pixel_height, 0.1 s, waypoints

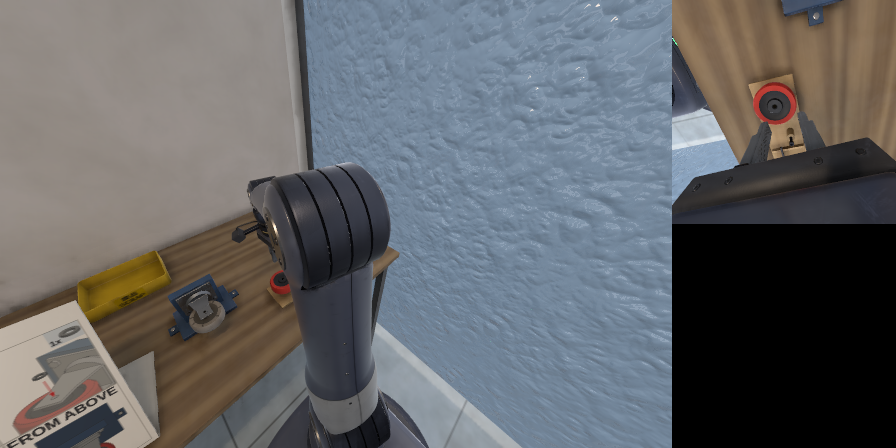R -156 476 443, 0 100 0, -74 0 67, 41. Base. Camera 585, 0 61 79, 100 0 0

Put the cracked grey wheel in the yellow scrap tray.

R255273124499567500544 B500500500
